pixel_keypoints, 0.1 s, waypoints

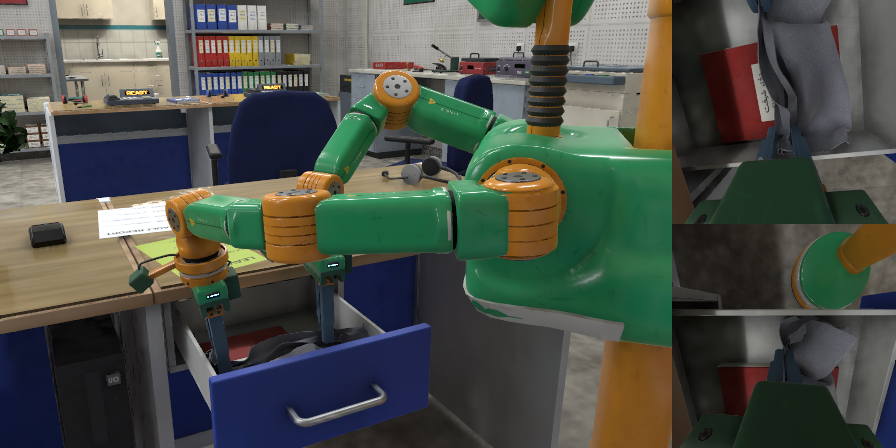R -15 169 924, 3 95 30, 37 27 -89, 3. L -163 194 851, 9 91 41, 39 34 -85, 20. Camera 476, -1 -96 -29

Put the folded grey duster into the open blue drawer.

R486553500487656498492664502 L370588504388707504382685504
